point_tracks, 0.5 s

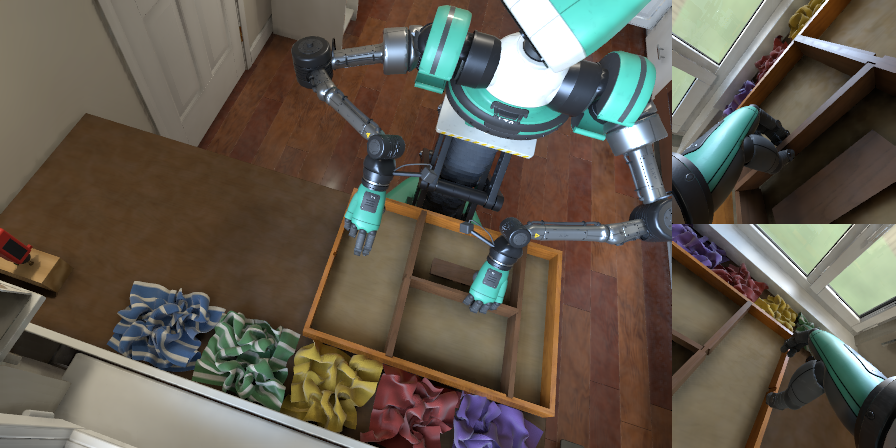R 72 25 953, -7 47 88, -30 83 -47, 70, tips 15 4 125, 23 89 125, 6 89 125, -10 41 66, -22 39 60. L 346 194 1050, -1 52 85, 44 -76 47, 3, tips 16 -35 124, 23 -53 126, 4 -52 125, -12 -49 120, -27 -49 109. Base. Camera 1764, 7 -47 -88
0: (373.6, 208.2, 0.847)
1: (370.8, 218.0, 0.974)
2: (360.8, 250.5, 0.932)
3: (0.015, 0.004, 0.125)
4: (0.023, 0.089, 0.125)
5: (0.006, 0.089, 0.125)
6: (-0.010, 0.041, 0.066)
7: (-0.022, 0.039, 0.060)
10: (484.3, 279.8, 0.947)
11: (470.7, 294.7, 1.055)
12: (468.1, 302.4, 1.044)
13: (0.016, -0.035, 0.124)
14: (0.023, -0.053, 0.126)
15: (0.004, -0.052, 0.125)
16: (-0.012, -0.049, 0.120)
17: (-0.027, -0.049, 0.109)
base: (0.000, 0.000, 0.000)

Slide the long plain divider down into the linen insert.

3: (0.015, 0.004, 0.124)
4: (0.023, 0.090, 0.126)
7: (-0.021, 0.039, 0.060)
10: (482.9, 280.8, 0.954)
11: (469.2, 296.1, 1.061)
12: (467.0, 302.6, 1.052)
13: (0.013, -0.065, 0.111)
14: (0.019, -0.034, 0.116)
15: (0.004, -0.049, 0.124)
16: (-0.011, -0.044, 0.117)
